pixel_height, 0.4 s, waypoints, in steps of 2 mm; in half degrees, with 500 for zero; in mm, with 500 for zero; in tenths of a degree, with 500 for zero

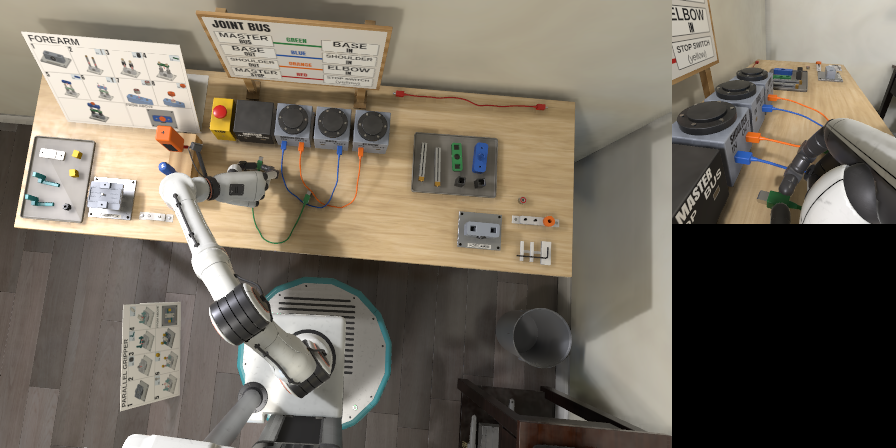R -227 1365 362, 16 84 52, 97 -4 -23, 1, tips 26 49 155, 27 80 157, 9 64 89, -14 61 79, -31 59 72. Base. Camera 2205, 0 99 14, 100 0 0

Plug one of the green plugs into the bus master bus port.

R260161420498495501499t502523488i503478486m500500500r500500499l501500501 B500500500
